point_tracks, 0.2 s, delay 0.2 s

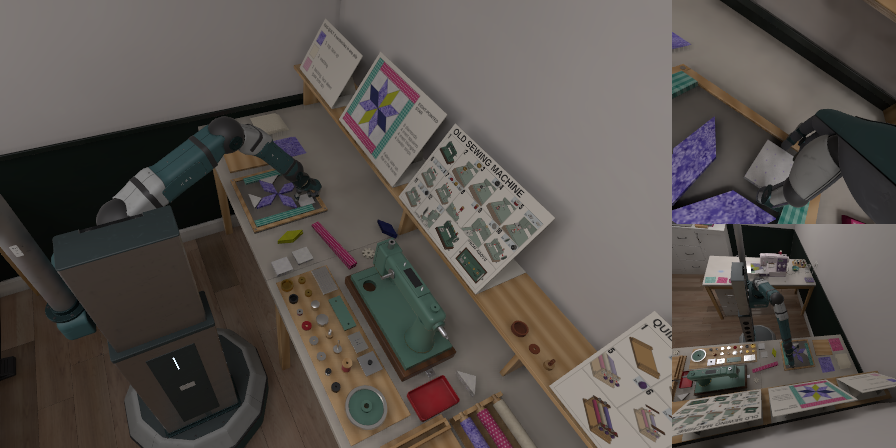R -118 -105 1699, -30 54 79, 87 -18 45, 40, tips 15 9 125, 15 84 126, 6 43 74. Base. Camera 1247, 7 -66 -75
0: (313.1, 177.5, 1.605)
1: (298.3, 197.6, 1.685)
2: (312.0, 195.3, 1.713)
3: (0.015, 0.009, 0.125)
4: (0.015, 0.084, 0.126)
5: (0.006, 0.043, 0.074)
base: (0.000, 0.000, 0.000)

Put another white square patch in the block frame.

0: (313.1, 177.1, 1.605)
1: (297.7, 197.4, 1.684)
2: (311.4, 195.4, 1.712)
3: (0.014, 0.009, 0.125)
5: (0.007, 0.043, 0.074)
